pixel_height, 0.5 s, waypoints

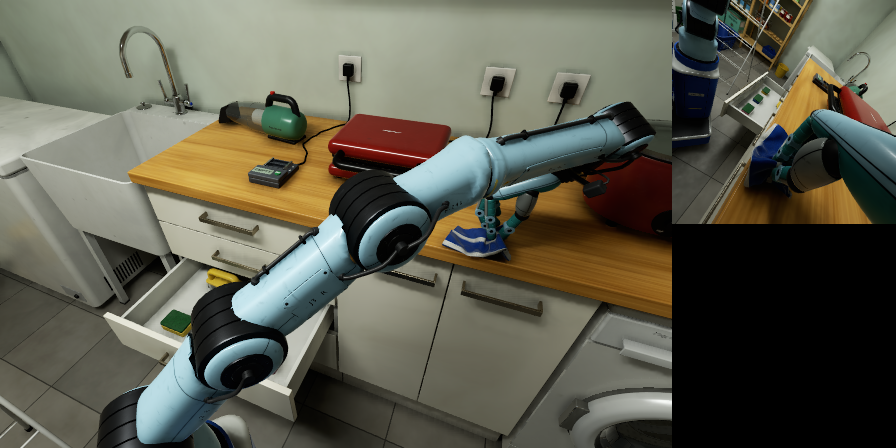R 329 471 565, 0 100 1, -92 0 38, 0, tips 18 45 149, 26 62 150, 5 62 149, -15 57 144, -33 60 130. Camera 1000, -1 62 79, 100 2 0

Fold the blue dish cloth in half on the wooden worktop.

R492217555502504499500t501520493i498489496m500495497r500500500l500501500
